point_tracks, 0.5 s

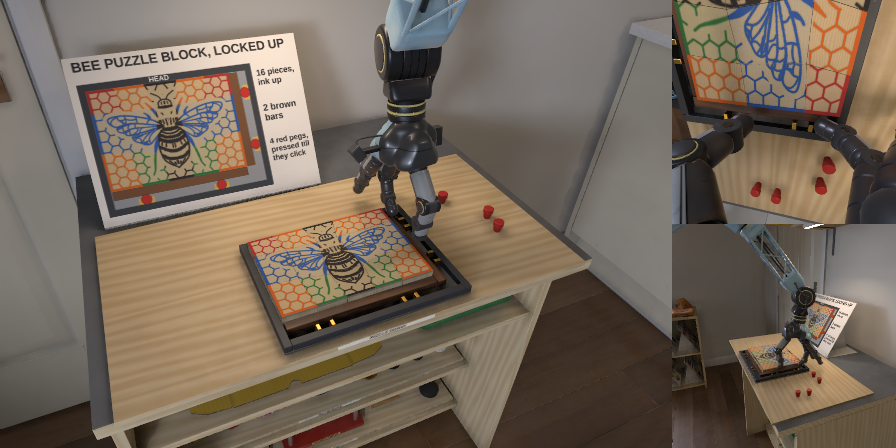R 120 -13 889, 6 87 48, -40 -43 81, 70, tips 0 -47 174, 30 124 157, 0 46 177, -30 125 157. Camera 591, 1 -79 -62
0: (404.9, 150.2, 0.831)
1: (418.0, 226.6, 0.853)
2: (391.7, 205.1, 0.926)
3: (0.000, -0.047, 0.174)
4: (0.030, 0.124, 0.157)
5: (0.000, 0.046, 0.177)
6: (-0.030, 0.125, 0.157)

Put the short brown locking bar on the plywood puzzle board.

0: (409.4, 151.3, 0.818)
1: (422.6, 228.8, 0.839)
2: (395.6, 206.9, 0.913)
3: (0.000, -0.047, 0.175)
4: (0.030, 0.125, 0.157)
